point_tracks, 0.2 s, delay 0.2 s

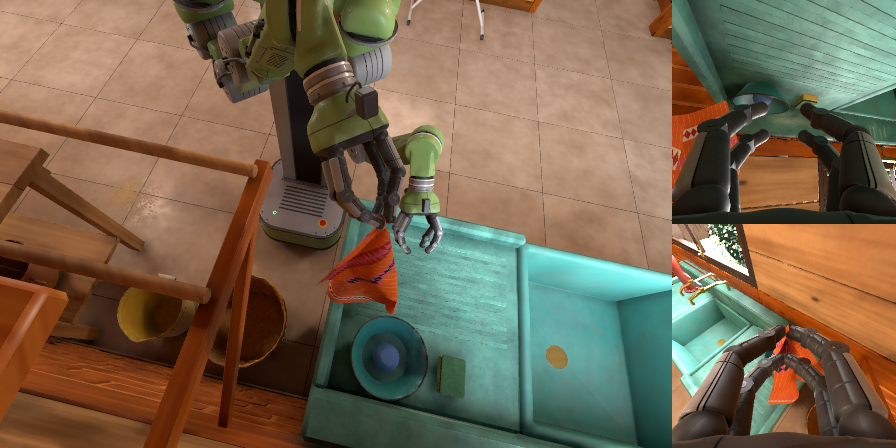R 53 -14 406, 37 91 20, -88 41 -23, 0, tips 20 -4 148, 18 9 148, -18 5 147, -18 -5 147. L 206 57 820, 0 95 32, 99 -3 11, 35, tips 18 25 147, 18 -26 147, -18 -26 147, -18 26 147. Camera 938, 6 -40 -91
0: (342.9, 120.6, 0.382)
1: (383.2, 208.7, 0.408)
2: (369.9, 214.9, 0.404)
3: (0.020, -0.004, 0.148)
4: (0.018, 0.009, 0.148)
5: (-0.018, 0.005, 0.147)
6: (-0.018, -0.005, 0.147)
10: (418.6, 199.8, 0.782)
11: (424.8, 244.4, 0.823)
12: (404.3, 245.3, 0.816)
13: (0.018, 0.025, 0.147)
14: (0.018, -0.026, 0.147)
15: (-0.018, -0.026, 0.147)
16: (-0.018, 0.026, 0.147)

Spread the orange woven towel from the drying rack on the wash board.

0: (342.8, 120.6, 0.382)
1: (383.1, 208.6, 0.408)
2: (369.8, 214.8, 0.404)
3: (0.018, 0.010, 0.140)
4: (0.018, -0.013, 0.138)
5: (-0.018, -0.013, 0.138)
6: (-0.018, 0.013, 0.138)
10: (418.7, 199.9, 0.782)
11: (424.9, 244.5, 0.823)
12: (404.2, 245.4, 0.817)
13: (0.018, 0.026, 0.147)
